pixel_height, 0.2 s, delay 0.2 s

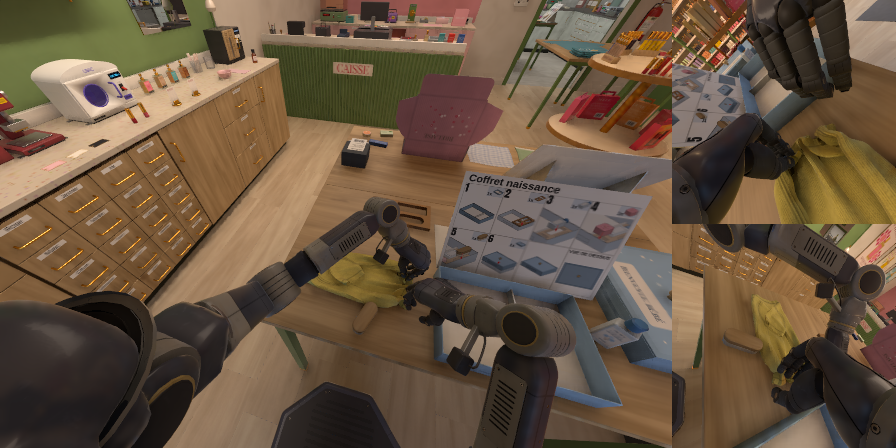R 190 527 201, -5 100 7, -57 -9 82, 22, tips 15 28 124, 21 66 125, 4 65 126, -13 66 122, -27 68 110. L 209 583 329, 0 100 0, -94 0 35, 0, tips 16 -38 125, 21 -50 126, 6 -47 126, -12 -47 121, -28 -49 109. Base. Head 14 48. Camera 619, 0 74 67, 100 0 0

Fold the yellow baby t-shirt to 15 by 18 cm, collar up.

R416311092500500500499t500499500i500501500m500501500r500500500l500500500 L406278025500500500500t505460478i497522489m499510494r500499500l500499500 B500500500
